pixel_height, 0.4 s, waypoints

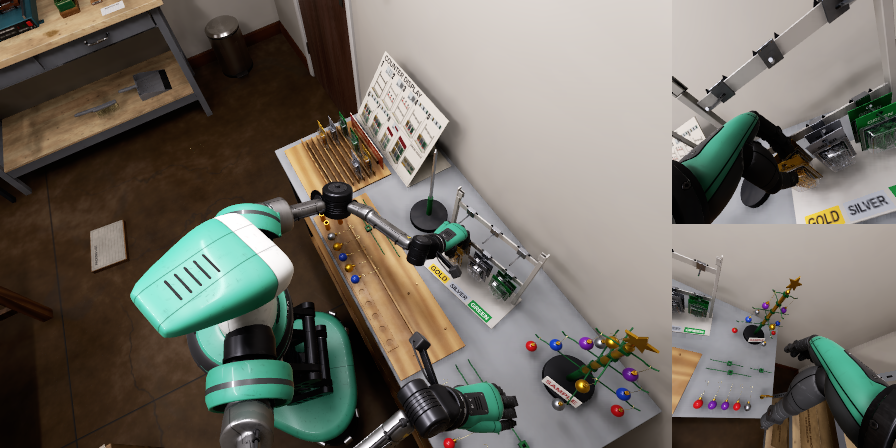R 141 868 101, 0 100 0, 99 0 12, 96, tips 15 -12 123, 21 106 124, 4 106 125, -13 107 122, -28 104 102. L 221 1141 562, 27 96 13, -71 28 -64, 24, tips 12 -13 125, 23 -52 125, 6 -51 125, -10 -43 56, -21 -42 51. Base. Camera 1301, -11 86 50, 99 13 0

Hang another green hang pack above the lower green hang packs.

R471402433 L457246162506501497518t503495500i501478501m500475500r500503510l501503508
